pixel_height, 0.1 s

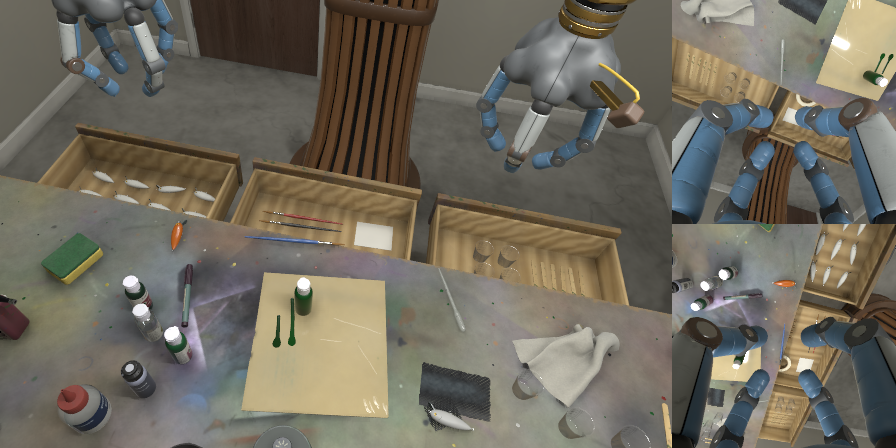R -276 419 597, 1 100 0, 67 0 74, 56, tips 0 -37 179, 38 0 178, 0 38 178, -38 0 178. L 285 419 474, 0 100 0, -52 0 -85, 40, tips 0 30 179, 30 0 179, 0 -30 179, -30 0 179. Camera 985, 5 79 62, 100 -6 0

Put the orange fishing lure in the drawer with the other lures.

R136085545500500500501t500499499i500500500m500500500r500500500 L514159545500500500501t500500500i500500500m500500500r500500500
